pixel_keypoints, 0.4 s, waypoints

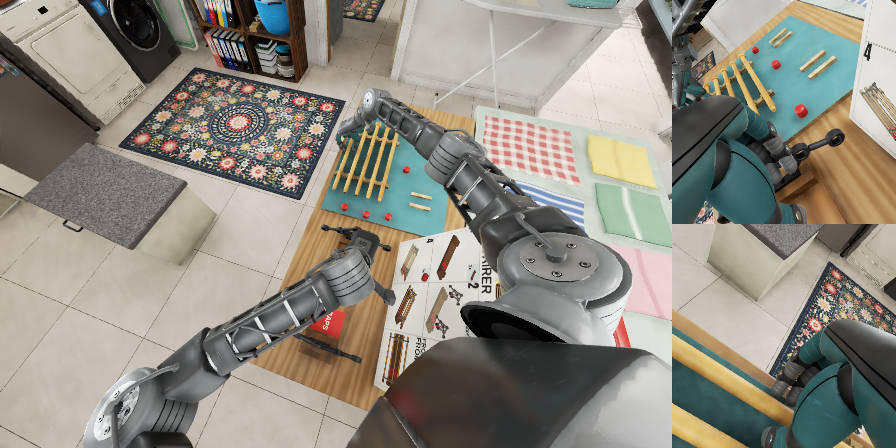R 53 -311 908, 13 46 88, -95 -21 25, 27, tips 15 26 125, 23 68 126, 6 68 126, -10 40 66. L 74 88 592, 0 42 91, -39 84 -38, 28, tips 15 -25 125, 24 -68 125, 6 -68 125, -10 -40 66. Base. Camera 1589, 0 -42 -91

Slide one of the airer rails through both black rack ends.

R509347500515385502508383497t500508500i500491500m500492500r500500499 L520517520519555513521533511t500500500i500499500m500501500r500500500 B500500500
